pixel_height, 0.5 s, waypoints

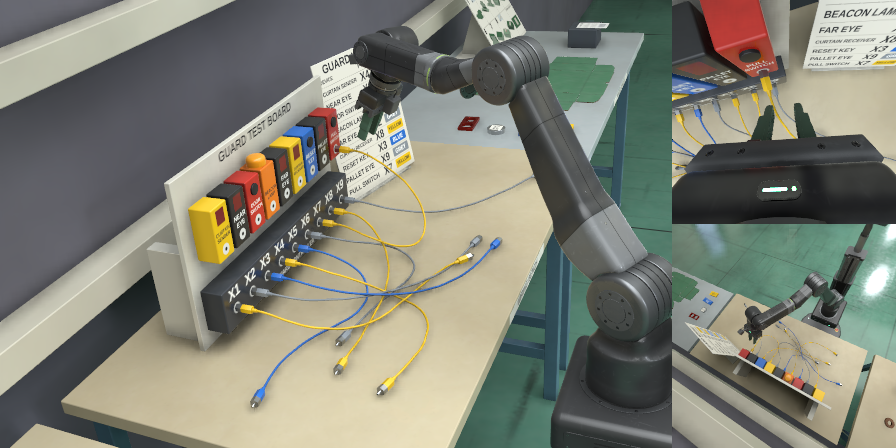R 5 667 1718, -33 91 24, 58 0 81, 28. Base. Camera 914, -5 46 89, 100 10 0

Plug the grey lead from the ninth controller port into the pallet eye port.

R435120240499567499500 B500500500
